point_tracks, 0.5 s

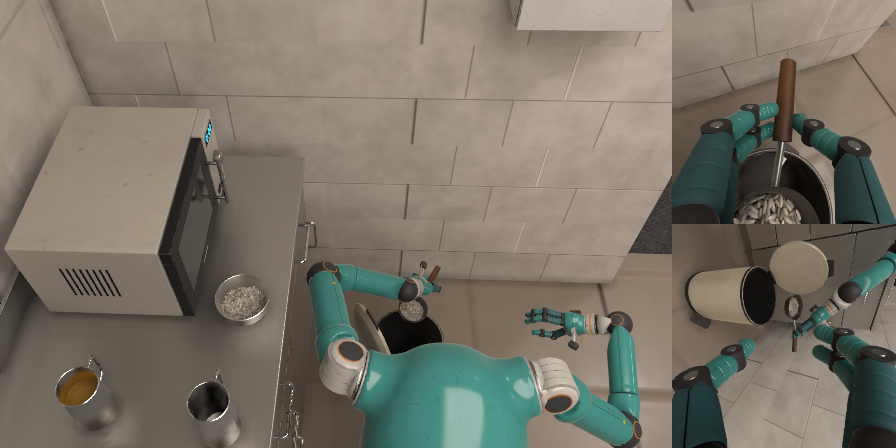R 592 303 1894, -86 10 50, -44 -64 -63, 59, tips 0 -39 146, 12 38 147, -12 38 147. L 311 197 2128, 42 -1 91, 86 32 -40, 11, tips 0 15 145, 12 -13 147, -12 -13 147. Camera 2309, -3 -62 -78
0: (575.1, 323.7, 1.834)
1: (536.1, 331.4, 1.919)
2: (529.7, 317.2, 1.869)
3: (0.000, -0.039, 0.146)
4: (0.012, 0.038, 0.147)
5: (-0.012, 0.038, 0.147)
10: (416.6, 285.5, 2.019)
11: (431.8, 283.4, 2.122)
12: (423.2, 280.1, 2.134)
13: (0.000, 0.015, 0.145)
14: (0.012, -0.013, 0.147)
15: (-0.012, -0.013, 0.147)

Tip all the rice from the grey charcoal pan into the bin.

0: (575.2, 323.7, 1.833)
1: (536.2, 331.5, 1.918)
2: (529.8, 317.1, 1.868)
10: (412.4, 290.7, 2.027)
11: (421.5, 286.7, 2.139)
12: (416.1, 284.0, 2.144)
13: (0.000, -0.008, 0.134)
14: (0.012, 0.006, 0.139)
15: (-0.012, 0.013, 0.131)
